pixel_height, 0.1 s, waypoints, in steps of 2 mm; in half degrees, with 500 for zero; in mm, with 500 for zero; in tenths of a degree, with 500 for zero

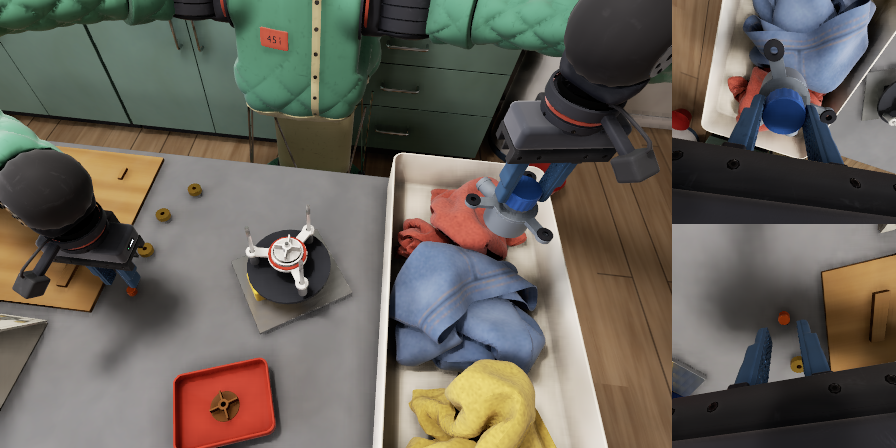R -307 577 297, 0 100 0, -99 0 11, 28. L 244 391 329, 0 100 1, -100 0 -6, 40. Base. Camera 1470, 3 82 57, 100 -3 0

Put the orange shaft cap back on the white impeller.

R124281438500500500500 L523190540500500500490 B500500500
